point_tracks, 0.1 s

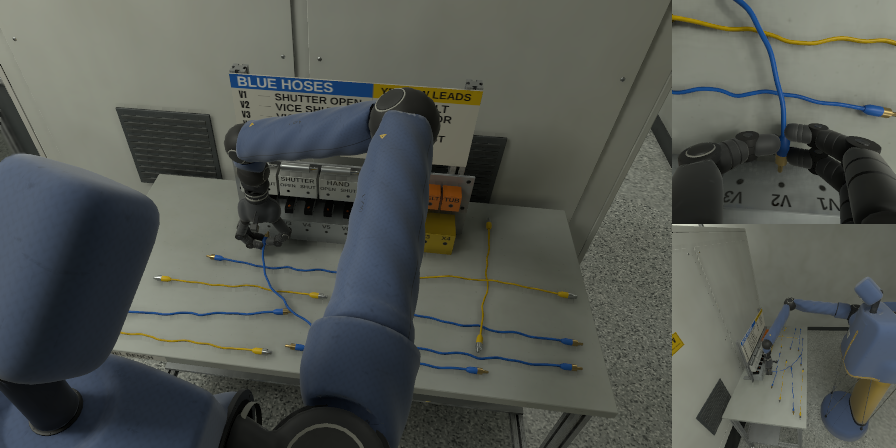R -197 54 1410, 1 69 72, -99 -7 8, 5, tips 0 -16 158, 15 10 160, -15 14 159. Base. Camera 1073, 0 -71 -71
0: (258.9, 212.0, 1.323)
1: (268.2, 243.0, 1.409)
2: (259.4, 242.3, 1.411)
3: (0.000, -0.016, 0.158)
4: (0.015, 0.010, 0.160)
5: (-0.015, 0.014, 0.159)
base: (0.000, 0.000, 0.000)

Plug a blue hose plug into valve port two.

0: (259.4, 209.6, 1.328)
1: (267.5, 241.0, 1.413)
2: (260.3, 240.5, 1.415)
3: (0.000, 0.002, 0.147)
4: (0.015, -0.006, 0.151)
5: (-0.015, -0.001, 0.152)
